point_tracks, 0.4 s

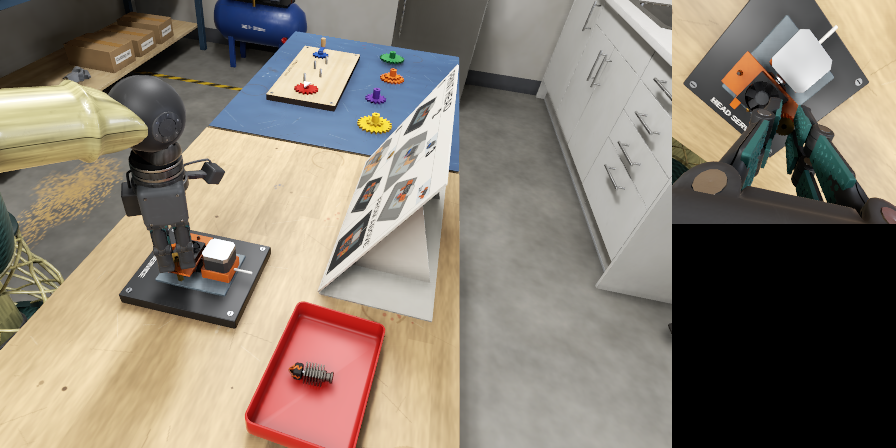R -242 45 666, -9 75 66, 32 65 -69, 17. Camera 573, 8 -75 -65
0: (161.4, 189.0, 0.587)
1: (173.7, 244.3, 0.678)
2: (175.4, 261.1, 0.653)

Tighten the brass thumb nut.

0: (160.8, 188.2, 0.587)
1: (174.4, 247.0, 0.673)
2: (174.1, 256.5, 0.659)
